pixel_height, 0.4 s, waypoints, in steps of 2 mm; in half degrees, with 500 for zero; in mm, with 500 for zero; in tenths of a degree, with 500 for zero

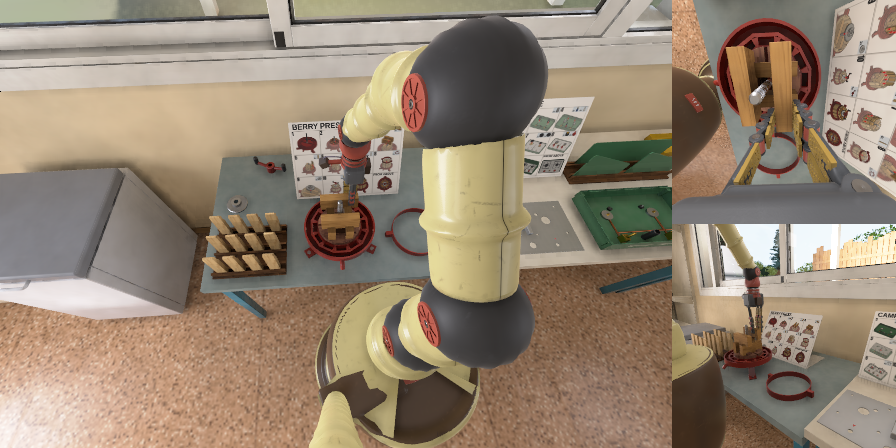R 48 733 494, 0 100 0, -7 0 100, 25. Base. Camera 1707, 0 88 47, 100 0 0

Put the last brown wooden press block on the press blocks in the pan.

R350195486500500500475 B500500500
